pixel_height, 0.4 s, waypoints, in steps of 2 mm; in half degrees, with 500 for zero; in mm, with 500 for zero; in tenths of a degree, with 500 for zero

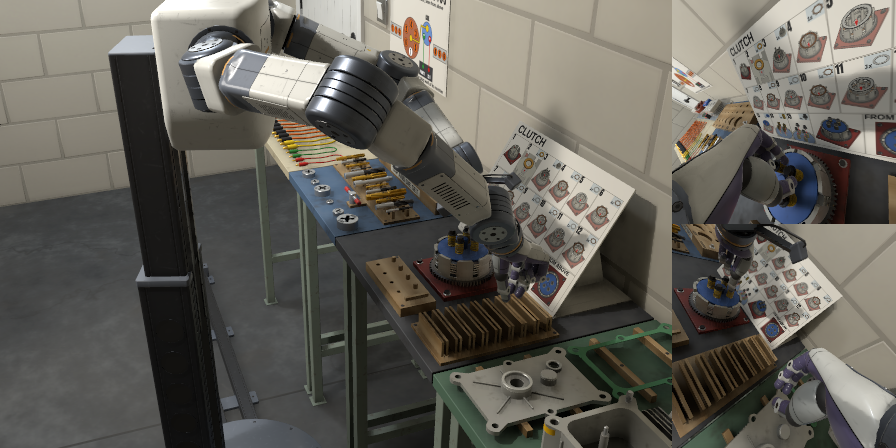R 292 725 1112, 0 100 0, 72 0 69, 10, tips 15 34 124, 23 59 125, 6 59 126, -10 40 66, -21 39 59. L 284 766 1415, 1 100 0, -43 1 -90, 9, tips 15 -30 124, 15 -64 126, 6 -43 74, -10 -40 65, -21 -39 59. Base. Camera 1746, -1 46 89, 100 2 0

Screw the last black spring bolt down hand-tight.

R510291511501500499500t500500500r500500500l501500499 L475230490500448499492t500496500i501506500m500500500r500500500l500500500
